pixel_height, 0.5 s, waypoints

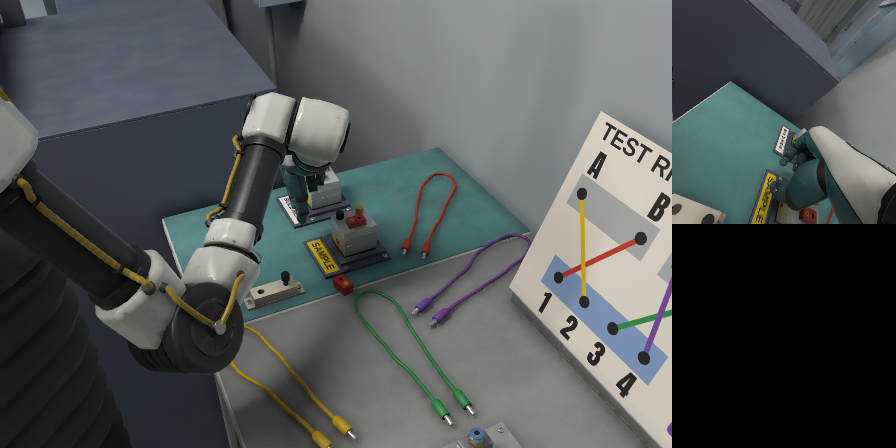R -79 611 844, 1 100 0, -31 0 95, 13, tips 15 27 125, 15 66 126, 7 44 74, -10 40 66, -22 39 60. Base. Camera 717, -2 61 79, 100 3 0

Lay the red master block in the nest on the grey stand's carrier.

R282258074500490501499t500499500i500500500m500500500r500500500l500500500 B500500500
